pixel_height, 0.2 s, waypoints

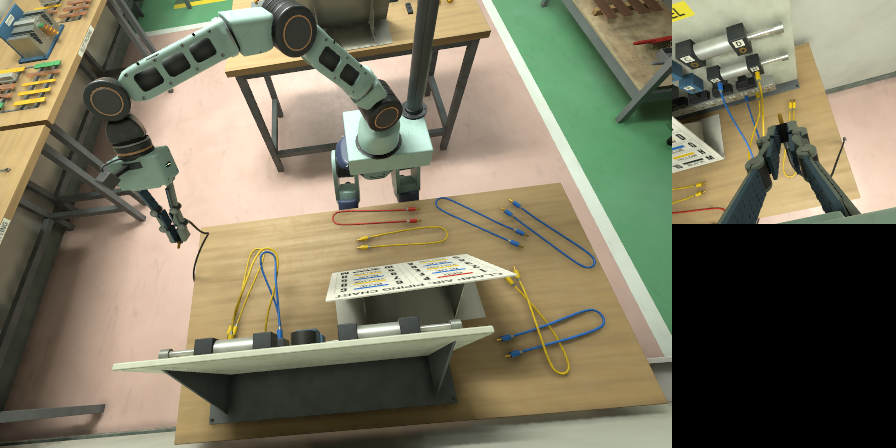R -415 590 299, 5 87 -50, -100 1 -9, 13. Base. Camera 967, -10 89 45, 99 11 0

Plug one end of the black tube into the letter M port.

R177231378500500500488 B500500500
